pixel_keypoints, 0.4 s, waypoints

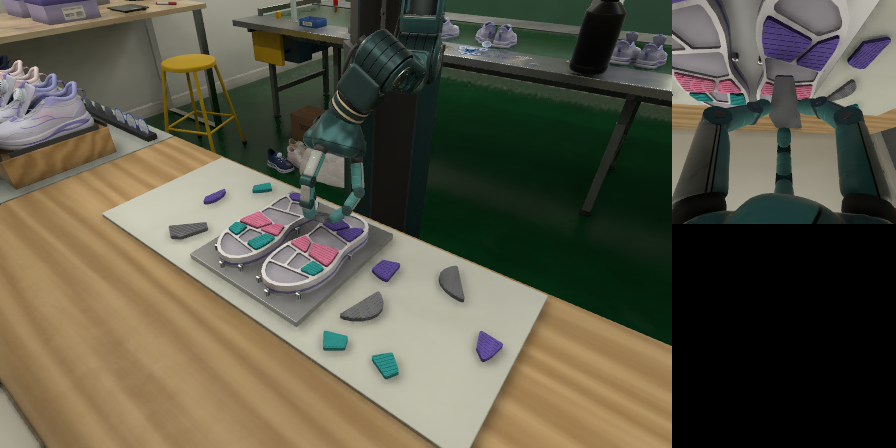R -28 -23 668, -24 96 13, 53 24 -81, 37, tips 0 -26 152, 23 14 152, -23 13 152. Base. Camera 1300, -1 -81 -59

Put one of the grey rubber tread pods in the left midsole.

R470366514448466524472474584t500505498i493496497m507496497 B500500500
